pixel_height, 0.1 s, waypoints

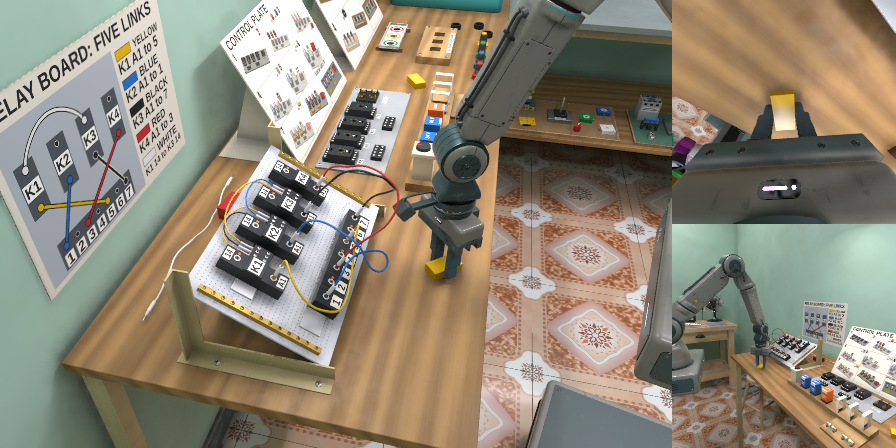R 177 688 722, 0 100 0, -45 0 89, 29. Base. Camera 708, -1 64 77, 100 1 0

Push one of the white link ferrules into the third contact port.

R438262021500475500495
